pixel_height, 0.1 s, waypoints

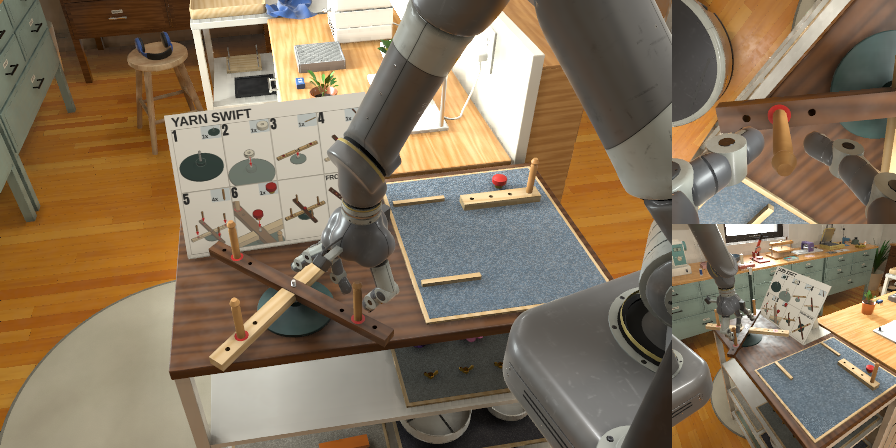R 10 756 735, -5 100 3, -73 -6 68, 30, tips 0 -28 175, 30 115 165, 0 26 178, -30 114 165. Base. Camera 885, -2 64 77, 100 4 0

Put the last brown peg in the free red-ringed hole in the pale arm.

R356286138500500500501t500500500i500508493m500500500r500510493 B501500500
